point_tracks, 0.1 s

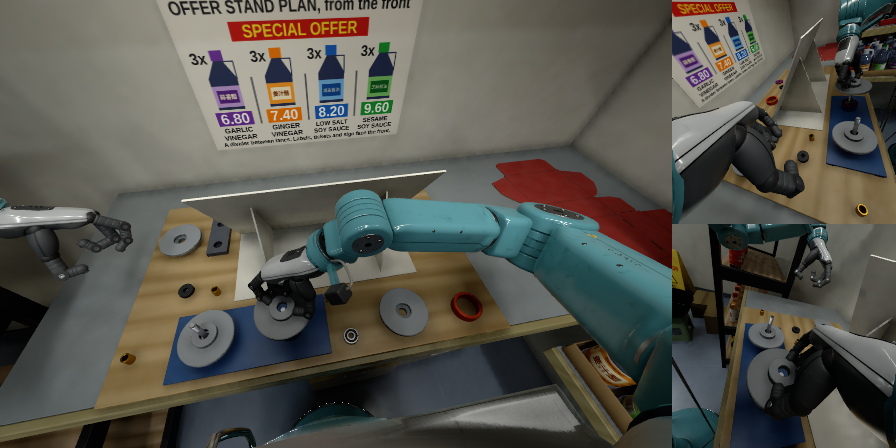R -92 150 422, -12 87 47, -94 -25 23, 24, tips 16 20 106, 16 73 108, 6 45 63. L -396 67 422, 35 81 46, -65 57 -50, 26, tips 16 -18 107, 17 -76 107, 6 -44 74. Base. Camera 526, 0 -66 -75
0: (283.3, 252.7, 0.366)
1: (293.1, 313.7, 0.417)
2: (270.4, 305.2, 0.427)
3: (0.016, 0.020, 0.106)
4: (0.016, 0.073, 0.108)
5: (0.006, 0.045, 0.063)
10: (43.5, 202.9, 0.366)
11: (91.1, 270.8, 0.411)
12: (121.1, 253.3, 0.434)
13: (0.016, -0.018, 0.107)
14: (0.017, -0.076, 0.107)
15: (0.006, -0.044, 0.074)
base: (0.000, 0.000, 0.000)

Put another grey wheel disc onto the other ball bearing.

0: (285.5, 260.3, 0.382)
1: (290.9, 316.7, 0.434)
2: (276.3, 311.2, 0.441)
3: (0.016, 0.027, 0.104)
4: (0.018, 0.066, 0.106)
10: (43.7, 203.1, 0.367)
11: (91.3, 270.8, 0.411)
12: (121.2, 253.5, 0.434)
13: (0.016, -0.018, 0.106)
